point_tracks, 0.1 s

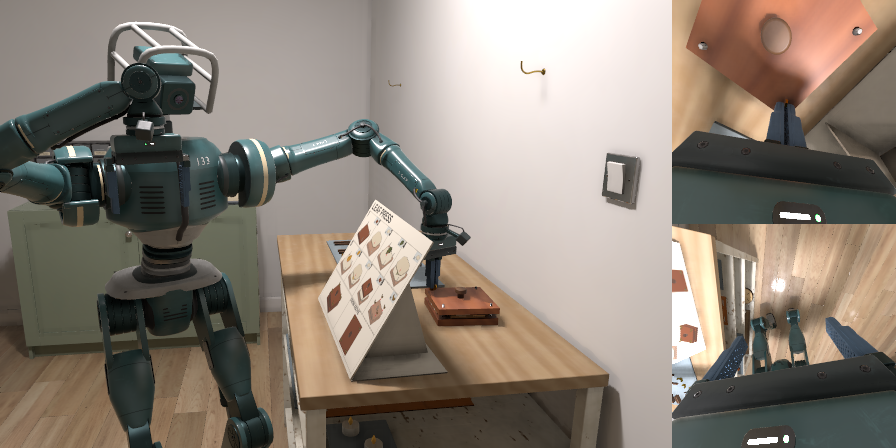R -330 -38 946, 0 97 23, -85 12 -51, 110. L 245 149 1343, 0 97 24, -86 12 -49, 3. Base. Camera 516, 0 -97 -23
0: (144.9, 134.1, 0.918)
1: (186.4, 198.5, 0.979)
2: (111.6, 205.7, 0.912)
10: (433.3, 235.8, 1.315)
11: (427.8, 282.2, 1.338)
12: (434.7, 280.7, 1.349)
base: (0.000, 0.000, 0.000)

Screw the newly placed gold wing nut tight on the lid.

0: (145.3, 134.1, 0.918)
1: (186.8, 198.5, 0.979)
2: (111.9, 205.7, 0.912)
10: (433.3, 236.5, 1.316)
11: (427.5, 283.0, 1.338)
12: (435.0, 281.4, 1.350)
